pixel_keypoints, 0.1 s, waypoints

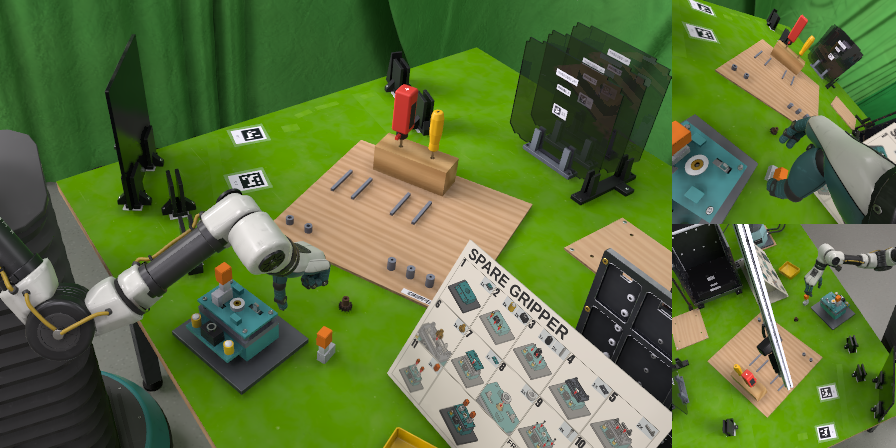R -70 117 1280, -4 75 66, 59 -51 62, 56, tips 15 11 124, 23 82 125, 6 82 125, -10 40 66, -21 39 60. Base. Camera 1088, 3 -75 -66

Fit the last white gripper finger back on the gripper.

R480540505464634504492594506t500500500i500500500m500500500r500500499l500500499 B500500499
